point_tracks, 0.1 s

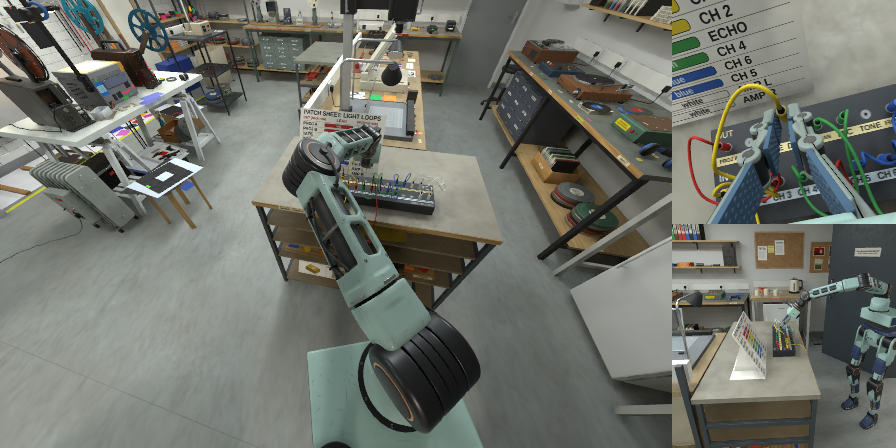R 137 -262 985, 13 3 99, 98 16 -14, 10. Base. Camera 1593, 0 -65 -76
0: (366.3, 154.1, 0.866)
1: (362.7, 162.9, 0.987)
2: (369.5, 163.7, 0.983)
base: (0.000, 0.000, 0.000)

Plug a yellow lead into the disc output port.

0: (365.4, 161.9, 0.892)
1: (363.1, 169.7, 1.012)
2: (367.5, 170.2, 1.009)
